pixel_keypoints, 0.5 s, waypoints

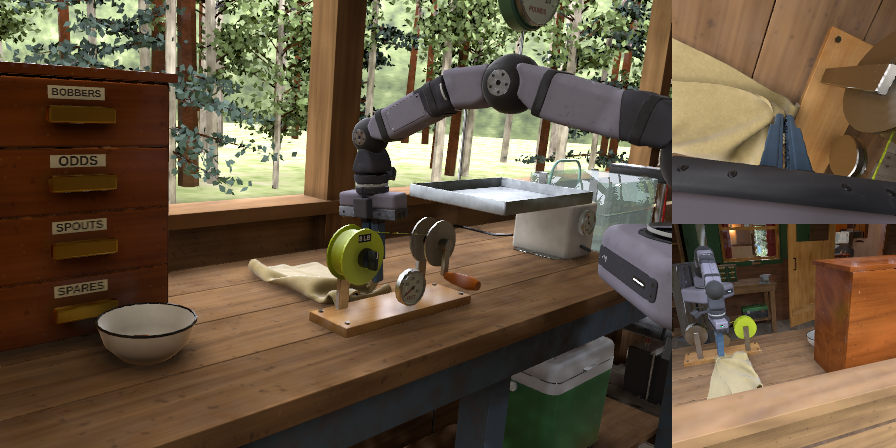R 77 101 1247, 4 98 18, 80 8 -59, 4. Camera 398, 6 -98 -20

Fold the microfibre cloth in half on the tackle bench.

R536485500528571504546575495
